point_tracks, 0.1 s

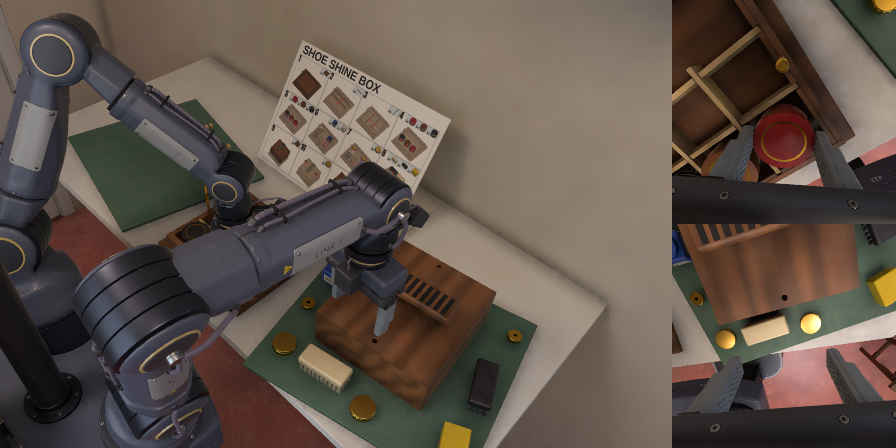R 35 124 869, -6 70 71, 68 55 -49, 80. L -188 80 1135, -6 71 70, 11 71 -70, 56. Base. Camera 1825, 5 -70 -71
0: (366.5, 252.6, 0.784)
1: (335.9, 286.2, 0.894)
2: (382.8, 328.0, 0.845)
10: (234.2, 220.3, 1.050)
11: (238.0, 279.5, 1.108)
12: (238.1, 249.7, 1.162)
base: (0.000, 0.000, 0.000)

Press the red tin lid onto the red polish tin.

0: (366.1, 252.6, 0.784)
1: (335.5, 286.2, 0.893)
2: (382.5, 328.0, 0.844)
10: (234.1, 219.1, 1.048)
11: (238.0, 276.6, 1.109)
12: (238.1, 250.5, 1.156)
